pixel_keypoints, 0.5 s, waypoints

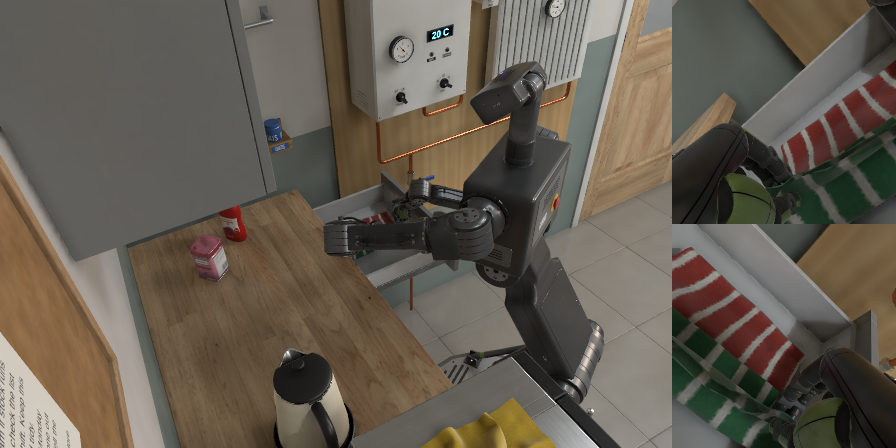R 232 -1 1857, 14 77 63, -48 -50 72, 0, tips 14 42 123, 20 56 126, 4 56 124, -13 51 122, -28 53 109. L 69 65 1799, -13 58 81, 45 76 -47, 0, tips 17 -43 123, 21 -58 126, 5 -57 125, -12 -50 122, -28 -52 109. Base. Camera 2002, -9 -78 -62

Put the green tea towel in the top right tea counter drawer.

R565468496568510496565506496t504524488i500484494m500494497r500500500l500500500 L528505497523540496521533496t501477489i499518493m500508496r500500500l500500500 B500500499
